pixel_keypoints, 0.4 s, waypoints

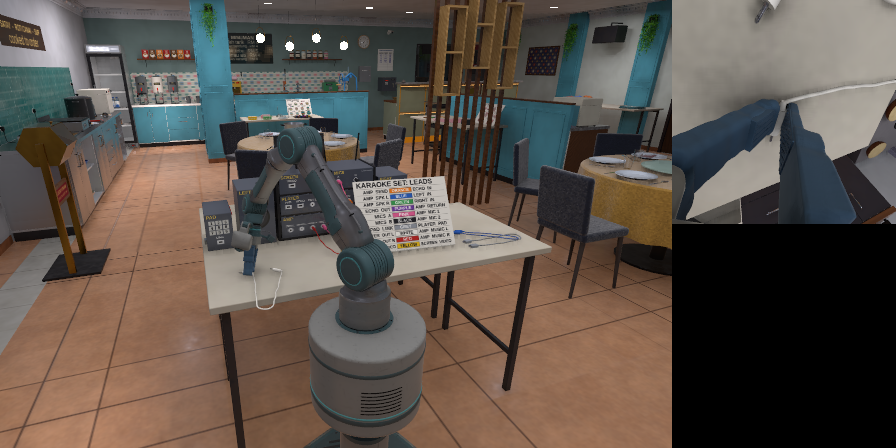R -323 177 1495, -9 100 -1, -5 -2 -100, 7. Base. Camera 1511, -1 -93 -36

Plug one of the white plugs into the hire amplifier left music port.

R413523500411570504408572497
